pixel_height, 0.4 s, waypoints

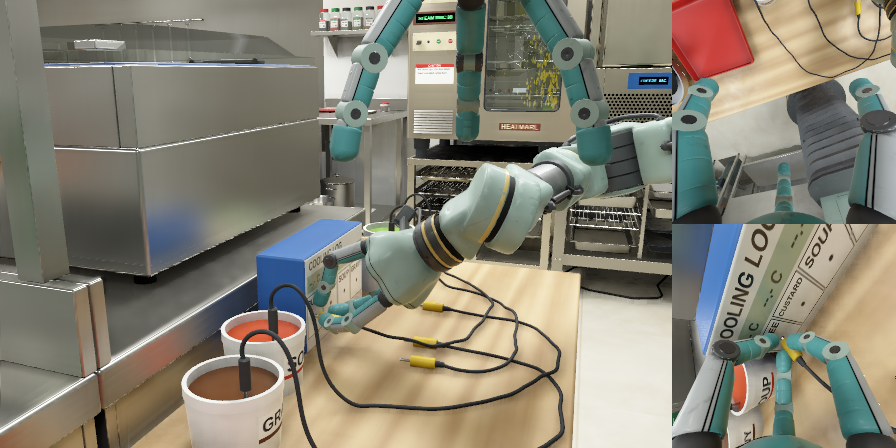R -10 276 692, -73 59 34, 54 81 -25, 11, tips 0 -15 146, 11 6 146, -12 7 146. L 84 39 400, 0 100 0, 22 0 98, 142, tips 0 82 147, 71 -41 147, -71 -41 147. Camera 328, 0 24 97, 100 1 0

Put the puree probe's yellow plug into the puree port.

R336311050500500500508t500494501i499505498m499503499 L465133288500500500500
